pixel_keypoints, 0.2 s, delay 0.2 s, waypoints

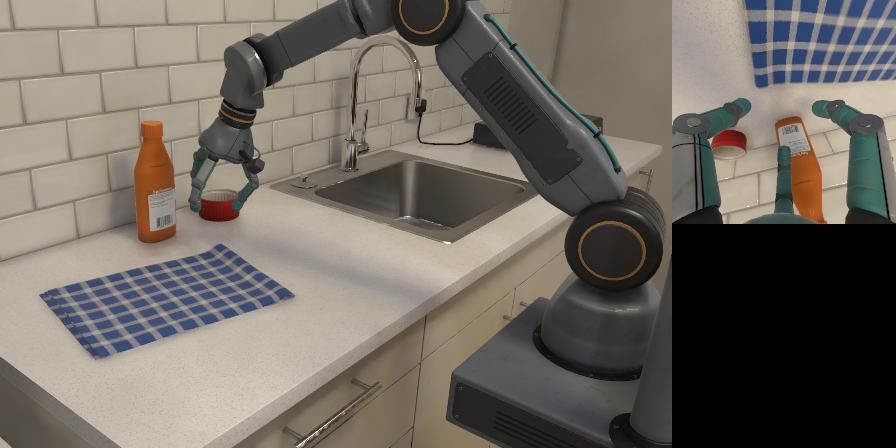R -223 -49 1167, -36 82 43, -92 -24 -31, 75, tips 0 -50 147, 38 22 147, -37 22 147. Camera 1412, 5 -93 -36

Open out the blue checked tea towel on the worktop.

R362397427359510403315485420t500509500i492495499m507496499
